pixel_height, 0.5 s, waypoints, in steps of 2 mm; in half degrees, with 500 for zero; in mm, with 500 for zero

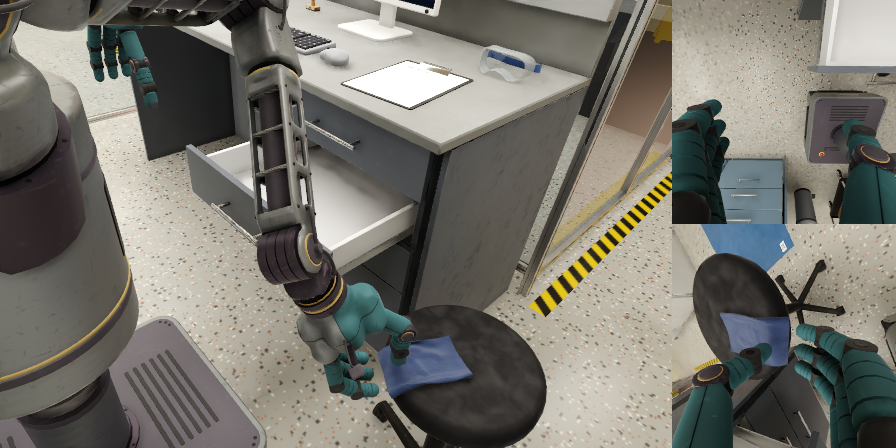R 127 742 548, 49 87 11, -85 50 -18, 40, tips 0 -36 233, 37 33 235, 0 33 235, -37 33 235. L -507 444 1163, 0 100 0, 67 0 -74, 202, tips 0 120 232, 37 -117 234, 0 -117 234, -37 -117 234. Camera 1324, 3 60 80, 100 -6 0

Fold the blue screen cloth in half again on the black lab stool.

R381371276509500458499t500500500i500500500m500500500r500500500 L129082440
